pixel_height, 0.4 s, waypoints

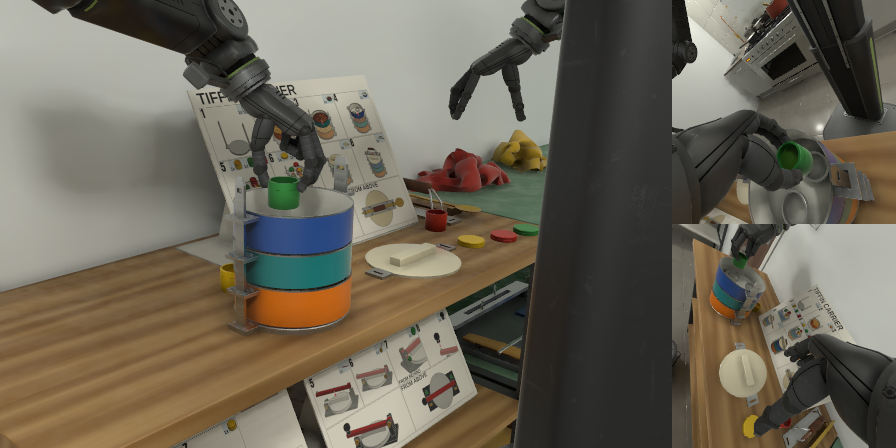R 242 171 1157, 0 100 0, -100 0 2, 81, tips 13 -10 103, 18 89 104, 3 89 105, -11 90 102, -24 88 86. L -56 223 898, -1 100 2, -99 -1 15, 33, tips 13 -16 104, 20 -62 105, 6 -61 105, -8 -36 47, -18 -35 43. Base. Camera 414, 1 29 96, 100 -3 0

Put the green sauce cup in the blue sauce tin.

R488113242500500500500 L286206158500500500486t501483496i499508498m500508498r500501501l501501500 B500500500
